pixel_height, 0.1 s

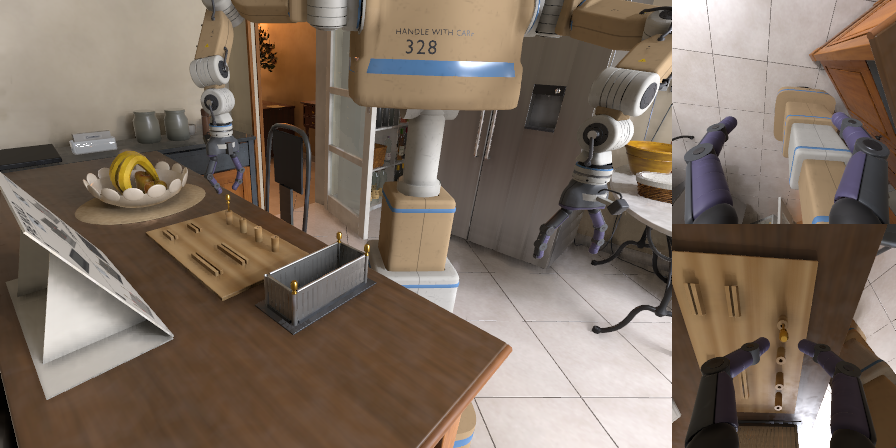R -302 356 1009, 0 100 0, 69 0 72, 33, tips 0 -25 146, 0 24 146. L 482 350 666, 0 100 0, -98 0 -19, 113, tips 0 65 146, 0 -65 147. Base. Camera 481, 1 42 91, 100 -3 0

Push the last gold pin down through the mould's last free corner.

R226190114500500500492t500504500i500496500 L566249131500500500499i500500500 B500500500
